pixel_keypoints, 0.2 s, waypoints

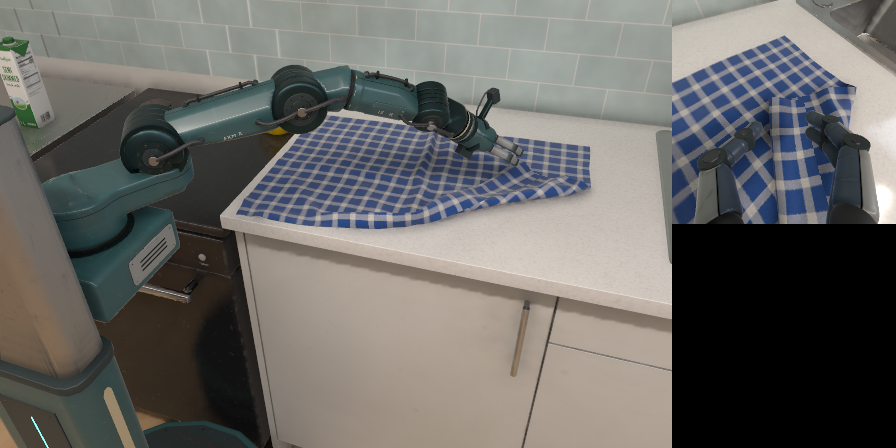R 326 -139 1158, 73 27 62, 52 35 -77, 43, tips 0 -29 122, 10 28 123, -10 29 123. Camera 699, -4 -81 -58

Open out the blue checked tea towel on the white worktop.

R629393538658407531682420526t500499500i500500500m500500499
